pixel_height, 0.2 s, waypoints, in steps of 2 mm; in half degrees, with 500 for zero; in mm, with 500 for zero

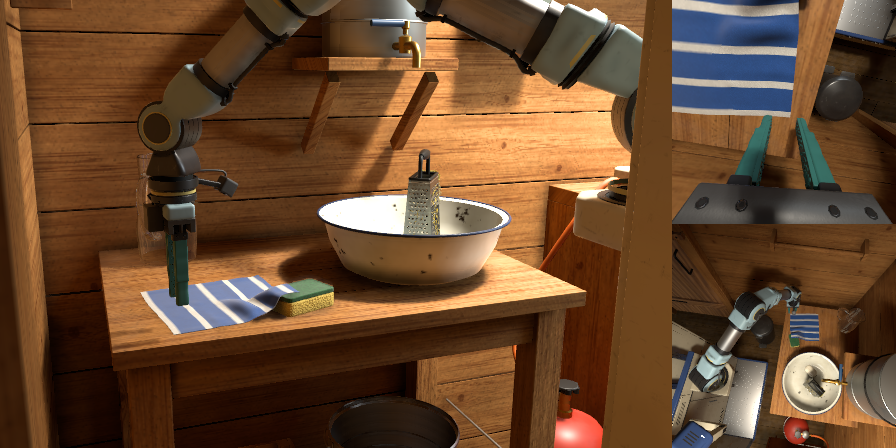R -229 330 968, 0 100 0, 44 0 -90, 31. Camera 1190, 0 23 97, 100 -1 0

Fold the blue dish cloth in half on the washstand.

R178310415500499500497
